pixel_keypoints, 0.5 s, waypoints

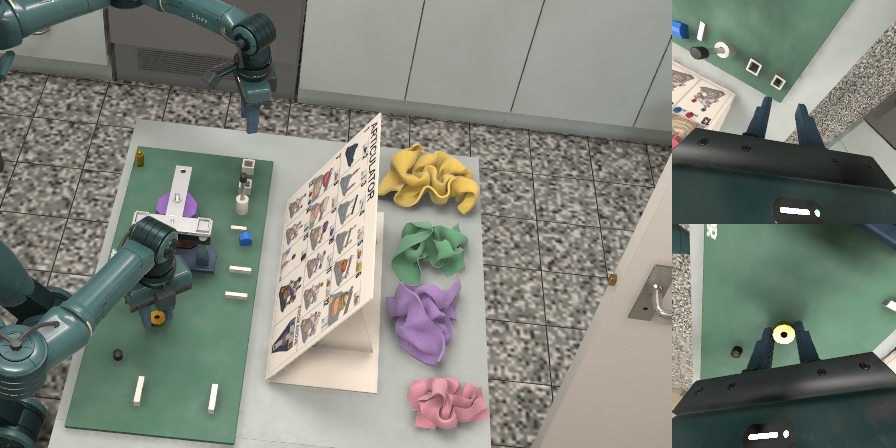R -310 161 1833, -10 65 75, 84 -34 41, 29. L -167 -201 2037, -10 66 75, -28 -74 61, 34. Base. Camera 1543, 10 -66 -75

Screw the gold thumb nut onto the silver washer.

R321508464318581468327573463 L416272500410329500416357500 B500500500
